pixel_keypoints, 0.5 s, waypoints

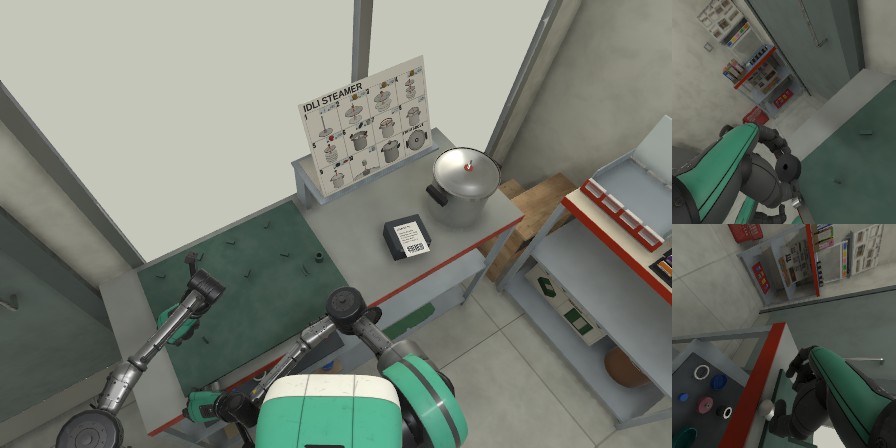R -344 462 1148, -22 -3 97, -93 30 -20, 20, tips 16 22 106, 17 72 107, 6 43 74, -10 40 66, -22 39 60. L -377 263 1066, 0 54 84, 92 -33 21, 36, tips 15 -20 124, 24 -71 125, 7 -71 126, -10 -42 57, -22 -42 51. Base. Camera 1252, 0 -54 -84

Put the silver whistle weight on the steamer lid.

R381781523386733516370745515t500500500i500500500m500500499r500500500l500500500 L332629500356652499340661502t501492499i500503500m500504499r500500500l500500500 B500500500
